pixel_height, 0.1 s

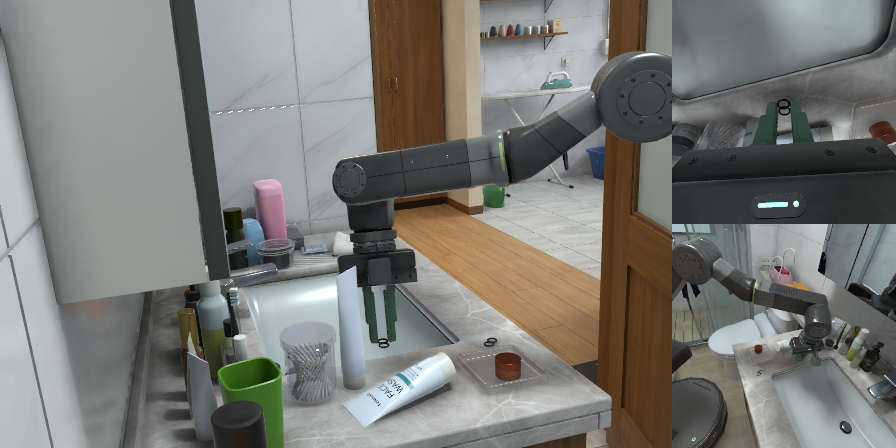R 39 396 849, 2 97 -26, 100 0 6, 15. Camera 440, -2 26 97, 100 8 0

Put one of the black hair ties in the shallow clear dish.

R391331047500500500485
